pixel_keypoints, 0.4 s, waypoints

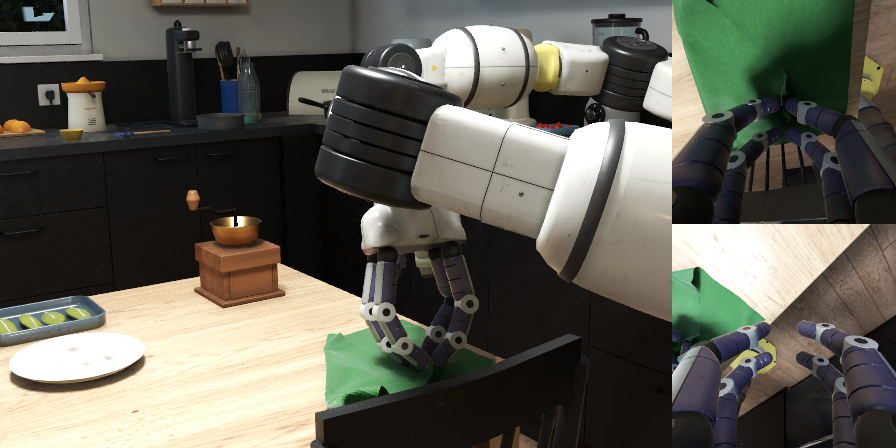R 136 65 1497, 13 97 19, 21 -21 95, 43, tips 29 -34 234, 29 34 235, -29 34 235, -29 -34 235. L 128 187 1236, 9 99 -8, 98 -7 21, 7, tips 29 14 234, 29 -19 234, -29 -13 235, -29 15 235. Camera 1232, -2 -98 -21

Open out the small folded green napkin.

R567454500572559502577547498t500499500i500500500m500500500r500500500 L576567499589688499577690500t500492500i500507500m500508500r500493500
